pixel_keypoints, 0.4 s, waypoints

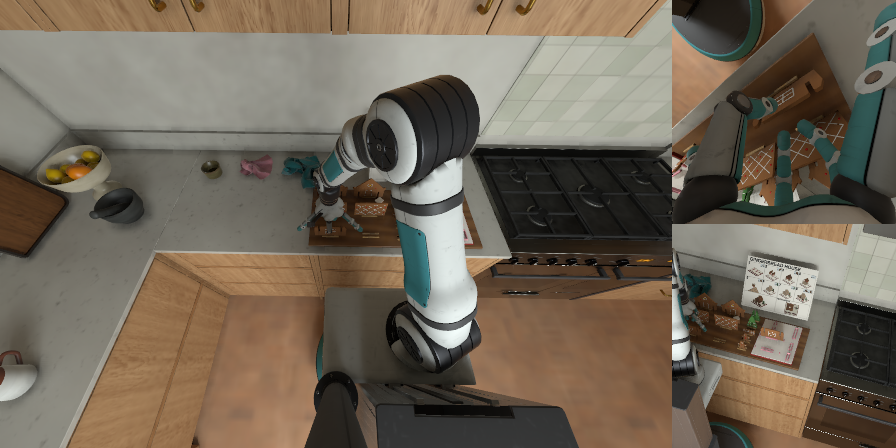R -22 -5 866, 0 51 86, 2 -86 51, 36, tips 0 -26 147, 113 -37 129, 15 21 146, -15 21 146, -113 -37 129. Camera 850, 0 -51 -86

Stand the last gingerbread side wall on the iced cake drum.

R492470501492509497493486504t500500500i500500500m500500500r500500500l500500500
